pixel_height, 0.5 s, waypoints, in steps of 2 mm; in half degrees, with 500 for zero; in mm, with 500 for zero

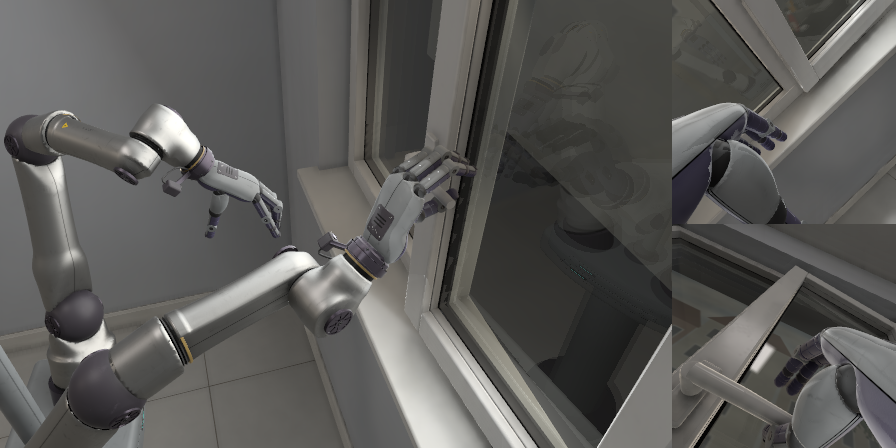R 162 456 638, 85 1 52, 0 -100 1, 41, tips 15 22 137, 25 79 138, 6 80 138, -14 80 134. L -178 712 822, 0 100 0, -99 0 -11, 106, tips 17 12 136, 28 -115 137, 6 -116 138, -18 -116 134. Camera 1898, 0 65 76, 100 0 0

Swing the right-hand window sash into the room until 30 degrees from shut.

R396197721495474506481t507531493i500500500m500500500r500500500 L242229593500500500500
